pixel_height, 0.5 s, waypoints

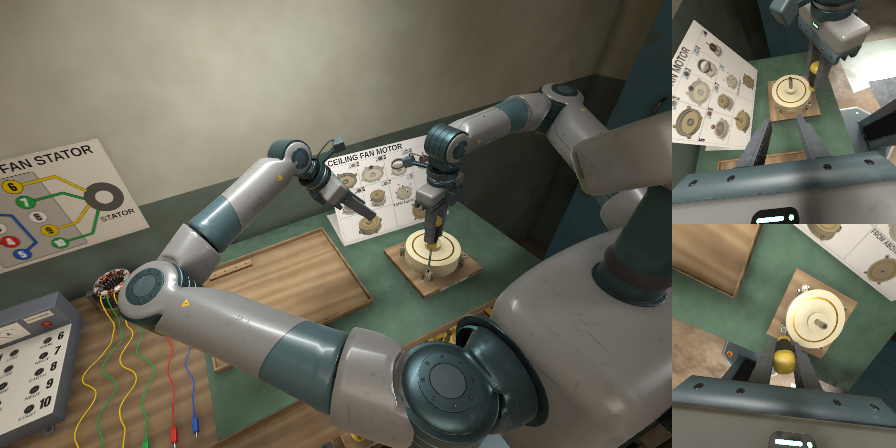R 209 578 633, 1 100 0, 73 -1 68, 29. L 33 498 658, 59 76 28, 43 0 -90, 46. Base. Camera 775, -5 63 77, 100 8 0

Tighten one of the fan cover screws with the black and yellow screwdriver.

R432235195500630500471 L364208277501501501500 B500500500
